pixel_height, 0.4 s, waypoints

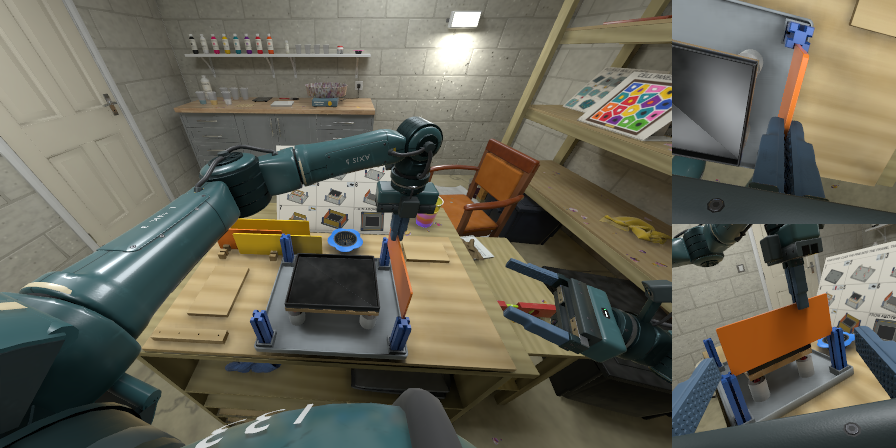R 312 328 239, -84 -7 53, 53 0 85, 110. L 137 328 382, 0 100 -1, 100 0 -5, 3. Base. Head 18 38. Camera 530, 0 62 79, 100 0 0

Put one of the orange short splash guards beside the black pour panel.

R514286202 L395236194500500500497 B500500500
